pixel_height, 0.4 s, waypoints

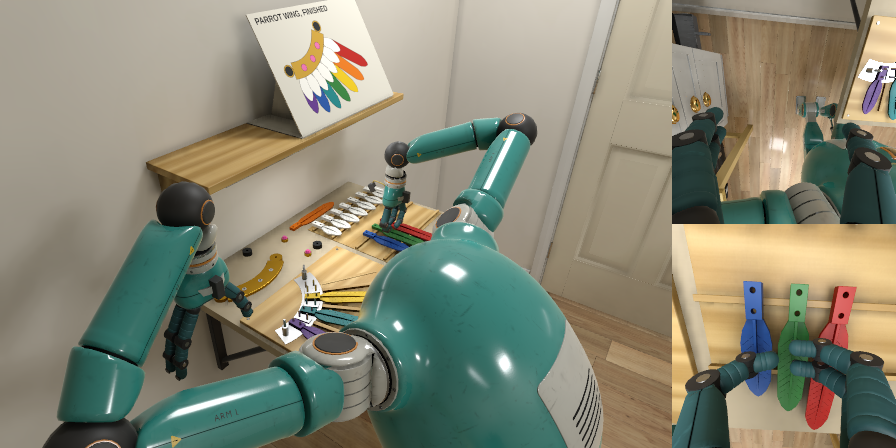R 151 740 1153, -3 100 0, 52 2 86, 10, tips 0 -14 130, 12 13 131, -12 13 131. L -203 539 530, 0 100 0, 58 0 82, 126, tips 0 75 145, 12 -74 147, -12 -74 147. Base. Camera 774, -1 53 85, 100 2 0

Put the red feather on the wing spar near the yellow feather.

R399219035501511500501t500500500i500500500m500500500 L212336235500500500500 B500500500
